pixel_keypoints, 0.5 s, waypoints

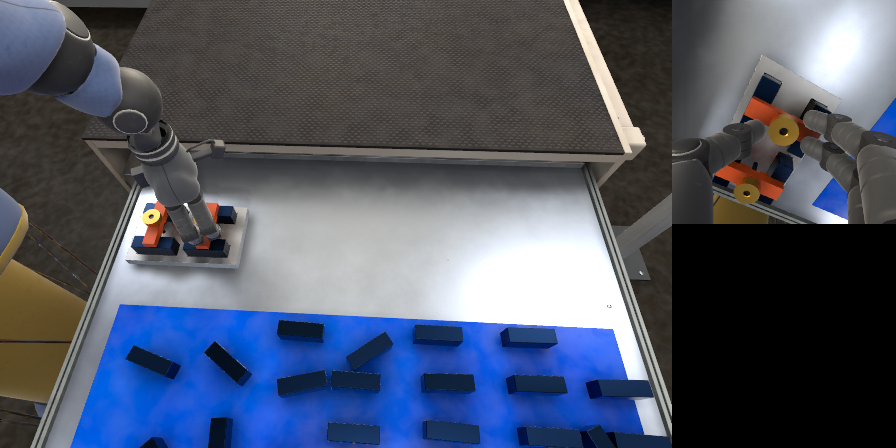R -239 -13 692, 3 50 87, 36 80 -48, 38, tips 0 -31 177, 15 29 178, -15 29 178. Base. Camera 670, -3 -50 -86

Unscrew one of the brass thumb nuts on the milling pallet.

R339426501376471495355503505t500500500i500500500m500500500 B500500500
